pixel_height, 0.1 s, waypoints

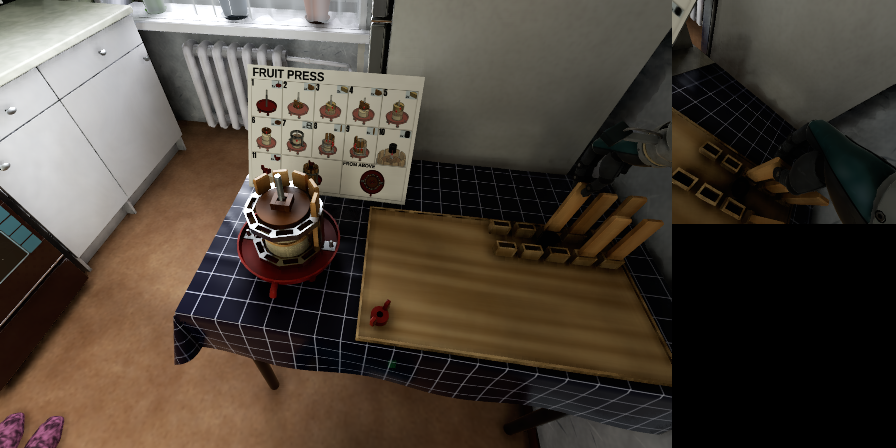R 486 428 462, 0 100 0, 11 0 99, 5, tips 15 35 124, 23 56 125, 6 55 125, -9 40 61, -21 40 55. Base. Camera 596, 0 76 65, 100 0 0

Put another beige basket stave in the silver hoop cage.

R598148260500499499495t502521492i498490496m499490495r499501496l500501497 B500500500
